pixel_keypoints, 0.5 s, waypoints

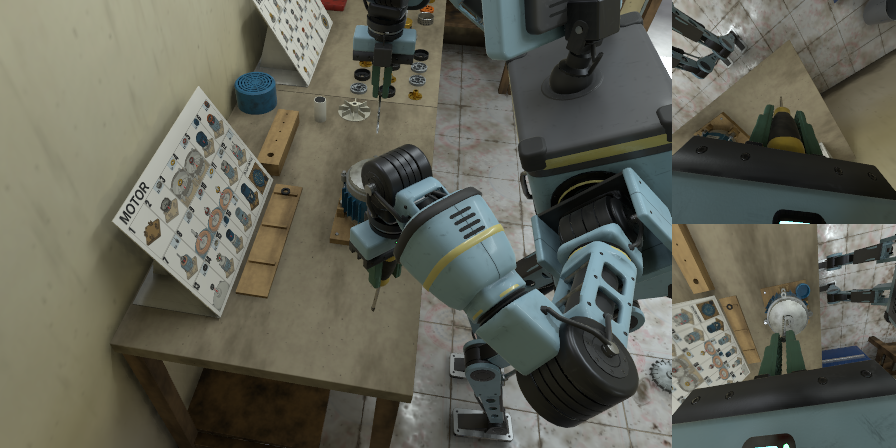R 88 -264 1034, -1 68 73, 99 11 -9, 8. L 78 80 834, 0 68 74, -85 39 -36, 29. Base. Camera 927, 1 -67 -74

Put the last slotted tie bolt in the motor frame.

R548215499538300499548301500 L554498499542578506552570493 B495497478
